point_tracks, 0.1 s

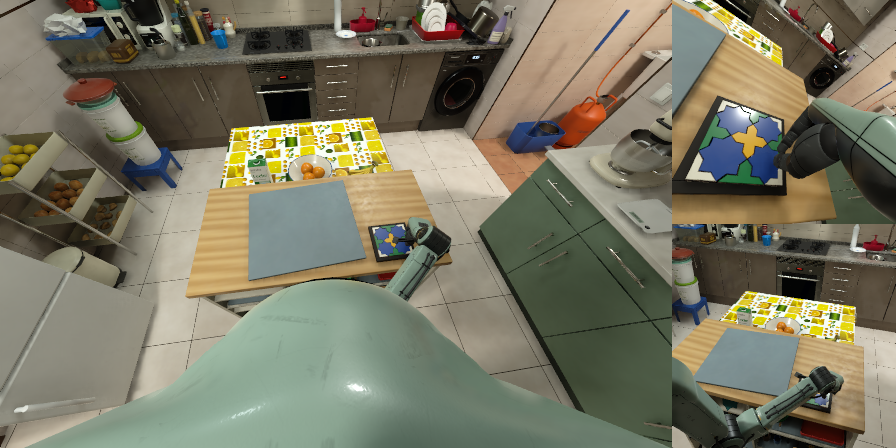R 288 65 896, 0 53 85, 23 -83 51, 0, tips 20 46 148, 22 68 150, 8 53 90, -14 49 80. Camera 847, 0 -54 -84
0: (416.2, 223.4, 0.794)
1: (406.9, 241.3, 0.891)
2: (407.2, 237.0, 0.901)
3: (0.020, 0.046, 0.148)
4: (0.022, 0.068, 0.150)
5: (0.008, 0.053, 0.090)
6: (-0.014, 0.049, 0.080)

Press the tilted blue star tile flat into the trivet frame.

0: (418.0, 220.4, 0.774)
1: (408.2, 239.1, 0.870)
2: (408.6, 234.7, 0.881)
3: (0.020, 0.041, 0.148)
4: (0.021, 0.071, 0.150)
